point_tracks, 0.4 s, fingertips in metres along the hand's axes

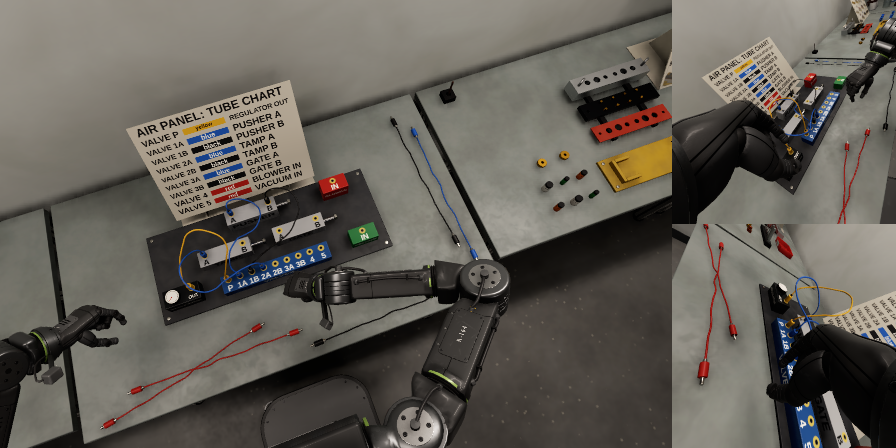R -95 184 1093, -4 35 93, -96 -26 6, 14, tips 12 20 104, 13 58 105, 5 37 62, -8 34 55, -18 33 50. L -440 215 869, 41 42 81, -26 91 -33, 14, tips 12 -21 105, 13 -58 105, 6 -37 63, -9 -34 56, -18 -33 50. Base. Camera 1220, -1 -35 -94
0: (295.2, 285.4, 0.980)
1: (304.0, 297.6, 1.091)
2: (291.0, 293.9, 1.094)
3 thumb: (0.012, 0.020, 0.104)
4 index: (0.013, 0.058, 0.105)
5 middle: (0.005, 0.037, 0.062)
6 ring: (-0.008, 0.034, 0.055)
7 little: (-0.018, 0.033, 0.050)
10: (61.0, 315.3, 0.771)
11: (112.6, 338.3, 0.863)
12: (119.9, 321.5, 0.874)
13 thumb: (0.012, -0.021, 0.105)
14 index: (0.013, -0.058, 0.105)
15 middle: (0.006, -0.037, 0.063)
16 ring: (-0.009, -0.034, 0.056)
17 little: (-0.018, -0.033, 0.050)
base: (0.000, 0.000, 0.000)

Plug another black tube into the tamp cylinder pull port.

0: (322.1, 288.4, 1.003)
1: (318.2, 312.9, 1.097)
2: (307.6, 304.5, 1.103)
7 little: (-0.017, 0.033, 0.050)
10: (61.2, 315.4, 0.771)
11: (112.7, 338.4, 0.863)
12: (120.0, 321.6, 0.874)
14 index: (0.012, -0.059, 0.105)
16 ring: (-0.009, -0.034, 0.055)
